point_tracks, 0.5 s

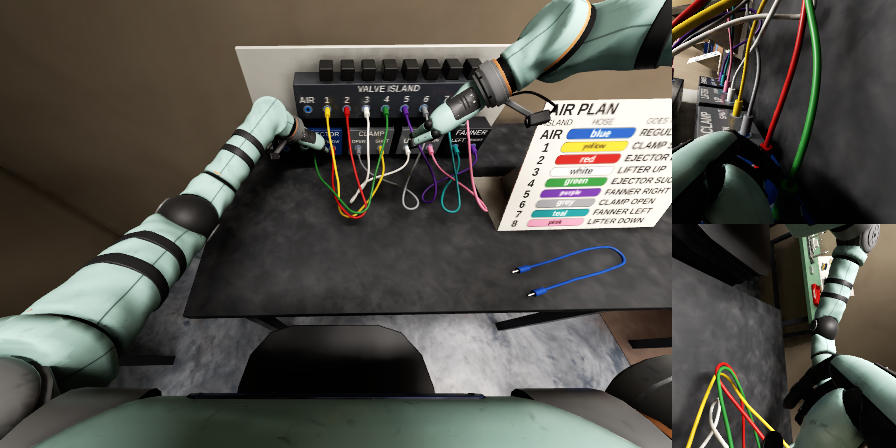R 162 -156 429, -23 13 96, -87 43 -26, 14, tips 14 21 90, 14 58 92, 6 36 62. L -63 -218 688, -4 5 100, -100 -5 -4, 3, tips 16 -28 90, 16 -48 92, 5 -38 53. Base. Head 0 52. Camera 518, 0 -52 -85
0: (470.1, 100.8, 0.314)
1: (426.0, 138.9, 0.434)
2: (412.5, 144.8, 0.425)
3: (0.014, 0.021, 0.090)
4: (0.014, 0.058, 0.092)
5: (0.006, 0.036, 0.062)
10: (312.3, 134.4, 0.568)
11: (310.9, 151.8, 0.687)
12: (318.3, 152.2, 0.688)
13: (0.016, -0.028, 0.090)
14: (0.016, -0.048, 0.092)
15: (0.005, -0.038, 0.053)
base: (0.000, 0.000, 0.000)
head: (0.001, 0.908)

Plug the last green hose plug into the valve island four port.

0: (470.8, 101.0, 0.312)
1: (426.4, 139.1, 0.432)
2: (412.7, 145.0, 0.423)
3: (0.014, 0.020, 0.090)
4: (0.014, 0.059, 0.091)
10: (312.0, 135.7, 0.565)
11: (311.1, 153.0, 0.685)
12: (317.7, 153.3, 0.685)
13: (0.016, -0.043, 0.082)
14: (0.019, -0.033, 0.081)
